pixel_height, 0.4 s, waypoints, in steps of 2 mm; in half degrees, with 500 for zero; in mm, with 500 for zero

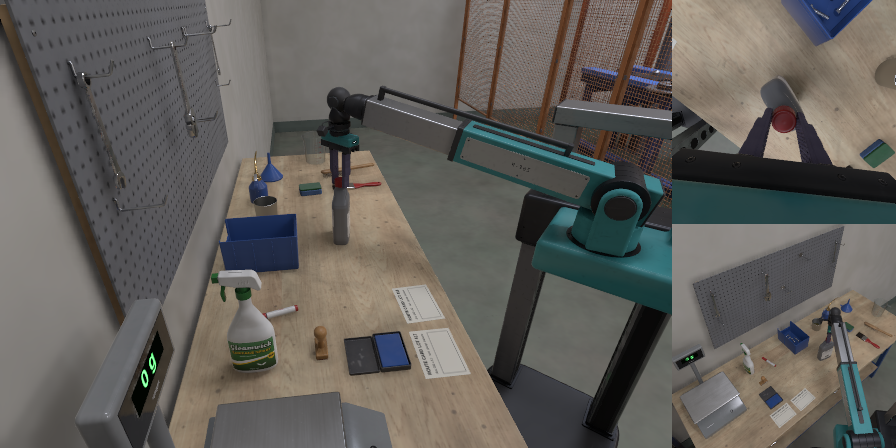R -1 542 1240, -1 100 1, -69 -1 72, 39. Camera 1659, -1 49 87, 100 3 0

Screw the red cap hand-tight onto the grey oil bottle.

R339187548499521500490
